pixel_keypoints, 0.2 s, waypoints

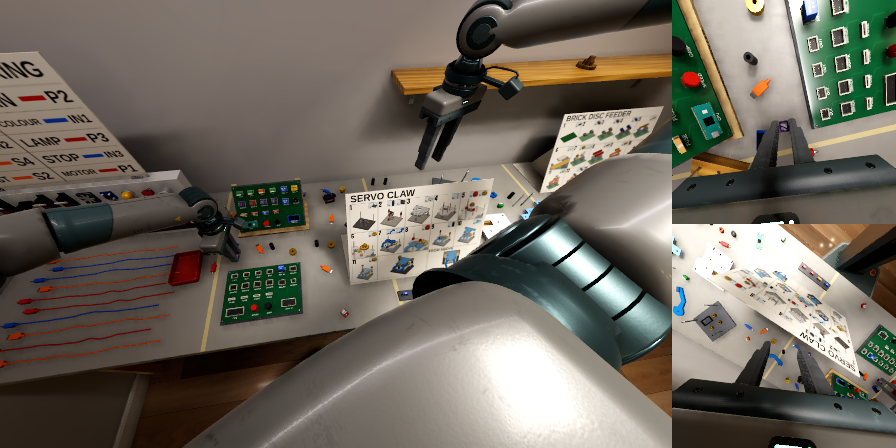R 236 -163 567, 0 58 81, -84 44 -32, 50. L -340 105 756, -1 59 81, 4 81 -59, 20. Base. Head -33 54. Camera 698, 0 -58 -81

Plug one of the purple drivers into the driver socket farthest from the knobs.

R611333501601395501582410501 L385516499399549507399541492 B500500500
